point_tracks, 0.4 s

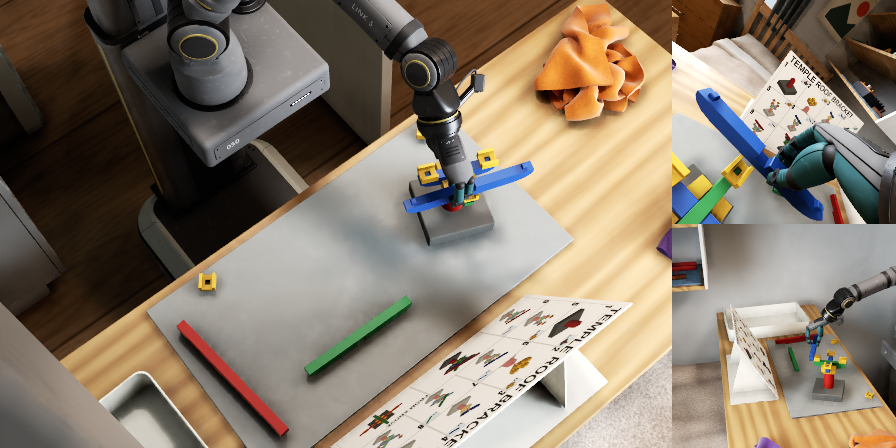R 185 -54 1383, 5 45 89, 30 85 -44, 10, tips 12 29 106, 18 51 106, 4 51 108. Camera 2268, -3 -45 -89
0: (460.2, 147.7, 1.276)
1: (451.1, 180.1, 1.390)
2: (458.1, 196.3, 1.377)
3: (0.012, 0.029, 0.106)
4: (0.018, 0.051, 0.106)
5: (0.004, 0.051, 0.108)

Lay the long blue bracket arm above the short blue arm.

0: (452.3, 114.2, 1.312)
1: (444.9, 150.9, 1.424)
2: (448.9, 161.4, 1.415)
3: (0.013, 0.056, 0.095)
4: (0.018, 0.036, 0.100)
5: (0.004, 0.039, 0.103)
